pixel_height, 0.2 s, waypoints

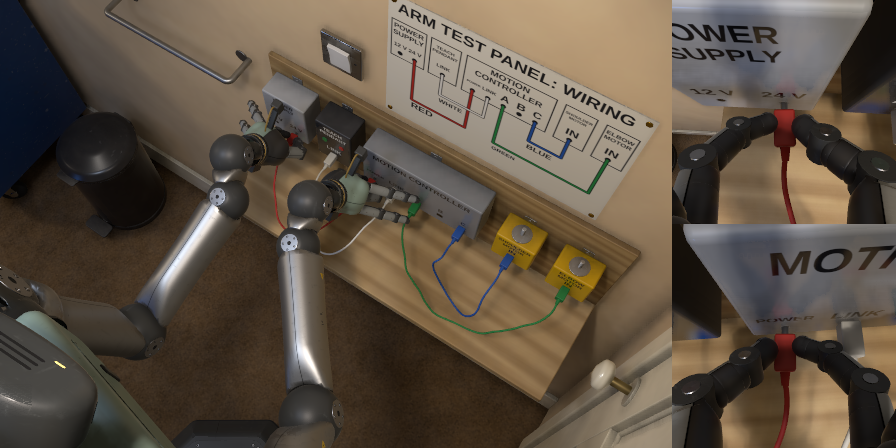R 3 1259 666, 43 73 53, 81 -5 -58, 9, tips 0 -13 144, 23 104 128, 0 13 146, -23 104 128. L -155 1258 774, 35 73 59, 82 6 -57, 9, tips 0 15 143, 23 -104 128, 0 -12 145, -23 -104 128. Base. Camera 1395, -4 91 42, 100 5 0

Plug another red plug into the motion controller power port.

R369180135500500500491t500526485i500500501m500460473r500500500 L291136135500500500491t500476487i500500499m500537477r500500500 B500500500
